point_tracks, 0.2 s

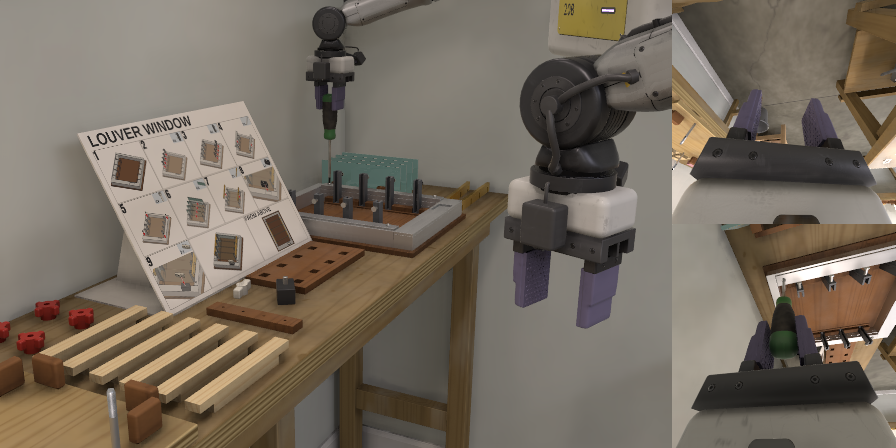R -13 -267 1703, -1 96 28, 87 14 -47, 29. L 199 66 673, 0 96 28, 66 21 -73, 52. Base. Camera 453, 0 -96 -28
0: (329.2, 47.5, 1.670)
1: (319.5, 102.1, 1.714)
2: (338.5, 103.6, 1.692)
10: (572.7, 163.7, 0.640)
11: (598.0, 309.8, 0.647)
12: (526.9, 287.0, 0.699)
base: (0.000, 0.000, 0.000)

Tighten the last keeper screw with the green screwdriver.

0: (329.6, 49.5, 1.669)
1: (322.0, 104.0, 1.713)
2: (336.9, 105.4, 1.693)
10: (573.0, 163.5, 0.639)
11: (598.5, 309.8, 0.646)
12: (527.2, 287.0, 0.698)
